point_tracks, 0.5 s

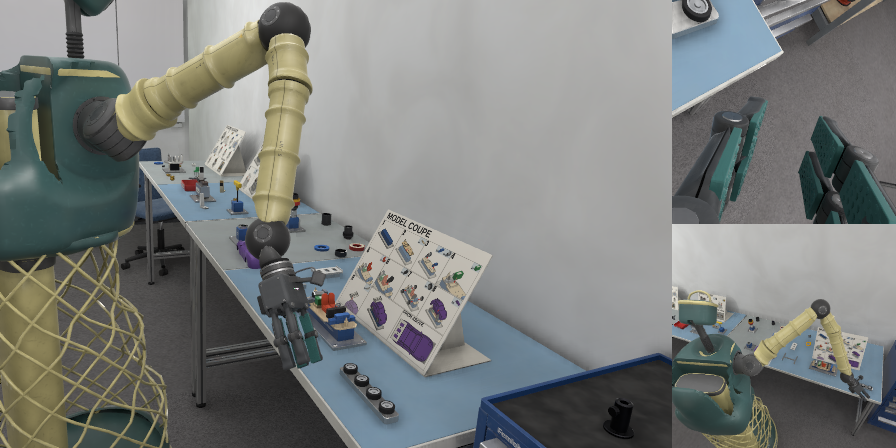R -63 237 993, 30 90 -31, -41 -17 -90, 38. Base. Camera 1472, 6 -96 -26
0: (282.3, 291.8, 1.030)
1: (307.5, 353.7, 1.019)
2: (292.5, 355.2, 0.967)
base: (0.000, 0.000, 0.000)

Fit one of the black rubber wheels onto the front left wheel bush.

0: (276.8, 305.3, 1.012)
1: (310.1, 362.1, 1.022)
2: (311.0, 363.0, 0.966)
